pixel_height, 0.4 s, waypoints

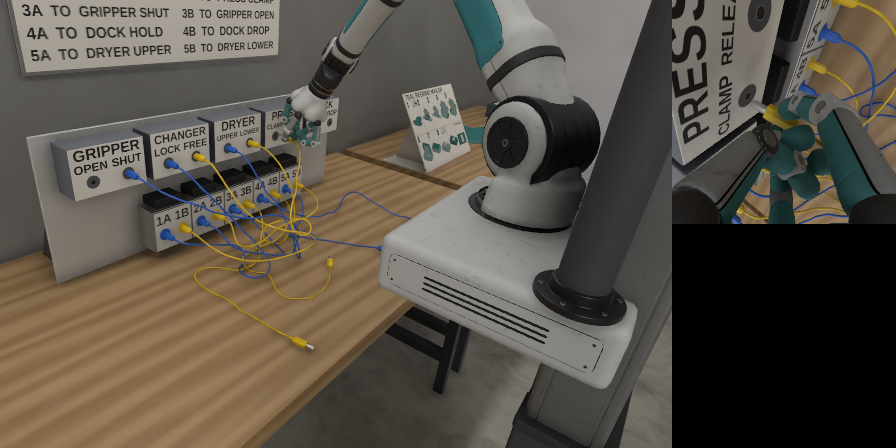R -91 359 1200, -45 86 23, 19 34 -92, 29, tips 0 29 99, 9 -7 145, 16 22 108, -10 7 145, 15 4 119. Base. Camera 593, 4 45 89, 100 -9 0

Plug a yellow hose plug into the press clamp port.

R288136233500501500496t500499502i484509488m500500500r515487488l501501498 B500500500
